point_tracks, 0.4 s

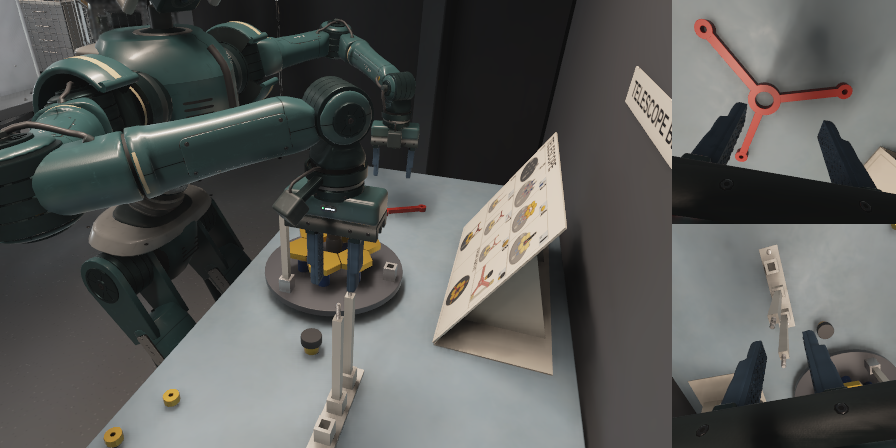R -1 65 591, -1 87 49, -94 -17 28, 36. L 140 -131 1177, -2 87 50, 99 9 -13, 69. Base. Camera 1382, 1 -87 -50
0: (334.9, 187.9, 0.532)
1: (355.3, 279.9, 0.583)
2: (313.0, 270.8, 0.599)
10: (394.9, 123.5, 1.118)
11: (409.2, 171.8, 1.172)
12: (373.3, 169.0, 1.183)
base: (0.000, 0.000, 0.000)

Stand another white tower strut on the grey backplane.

0: (337.3, 196.7, 0.524)
1: (358.2, 289.4, 0.574)
2: (315.2, 280.2, 0.590)
10: (394.9, 123.5, 1.118)
11: (409.2, 171.8, 1.172)
12: (373.3, 169.1, 1.183)
